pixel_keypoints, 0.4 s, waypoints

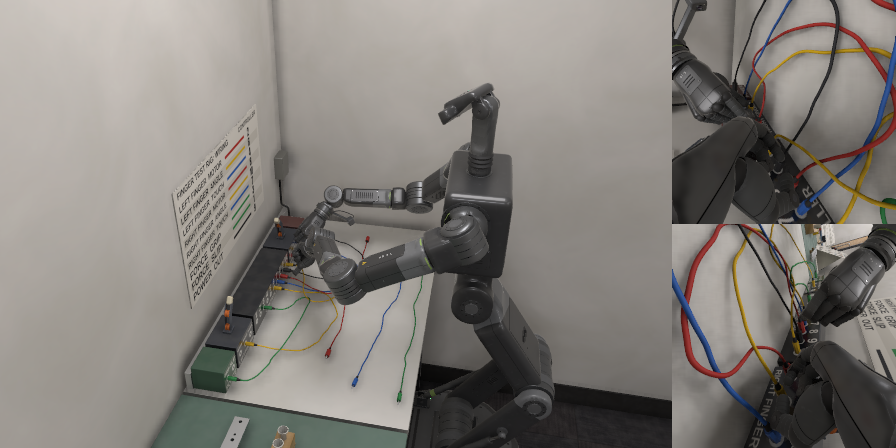R -130 88 2255, -60 65 46, -17 46 -87, 4, tips 17 34 105, 18 63 108, 6 44 66, -10 42 58, -22 40 53. L -135 160 2106, -63 68 36, -22 29 -93, 7, tips 18 -31 107, 18 -63 108, 6 -43 74, -10 -40 66, -22 -39 59. Base. Camera 1296, -1 -85 -53

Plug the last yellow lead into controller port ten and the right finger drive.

R483504500466534502463541498t500496501i500500500m500500500r500500501l501500501 L481534500458573498461567502t500500501i500500500m500500500r500500500l500500500 B501499500
